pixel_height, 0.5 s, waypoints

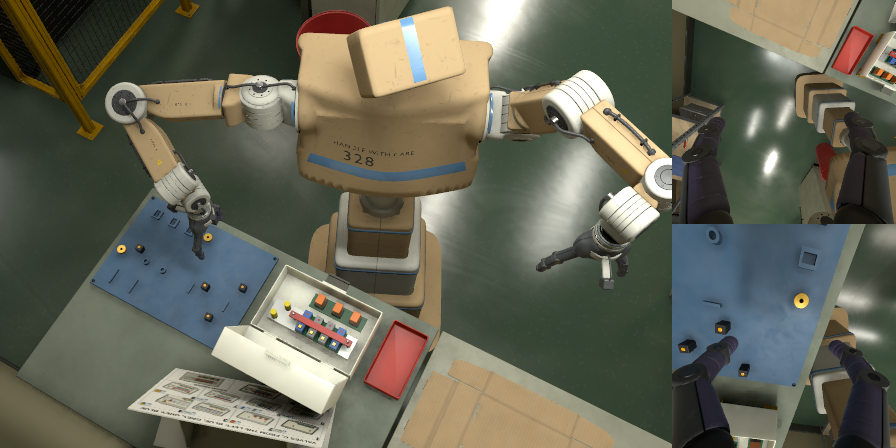R -353 1616 734, 0 100 -1, 33 1 95, 100, tips 0 -59 146, 0 58 147. L 446 1201 472, 0 100 0, -100 0 8, 126, tips 0 75 146, 0 -74 147. Base. Camera 1718, -1 90 43, 100 1 0

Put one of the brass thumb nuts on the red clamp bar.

R201224086501498500499t500501500i500500500 L581269517500500500500 B500500500
